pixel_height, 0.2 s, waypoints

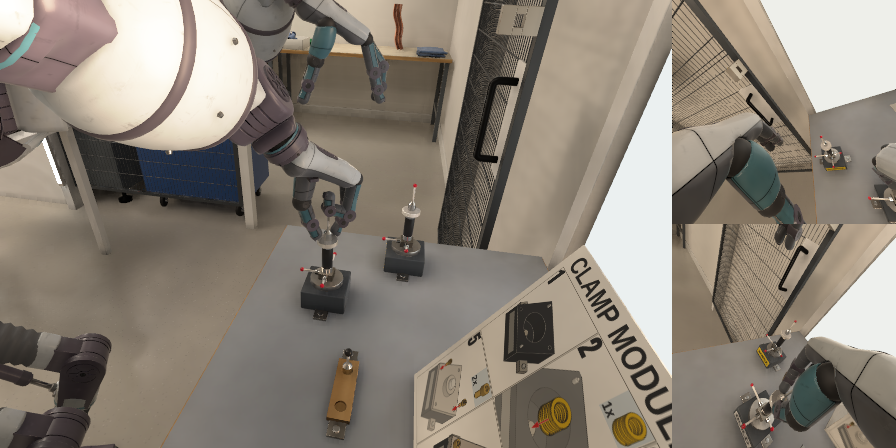R -4 344 553, 0 100 1, 93 0 37, 5, tips 24 40 153, 25 76 154, 9 56 78. L 16 162 733, 0 100 0, -97 0 -24, 119, tips 21 14 152, 30 -130 154, 6 -130 154. Base. Camera 496, 2 52 86, 100 -3 0

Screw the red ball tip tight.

R326228153499495500502t499498500i498502501m500499506 L341093335 B500500500
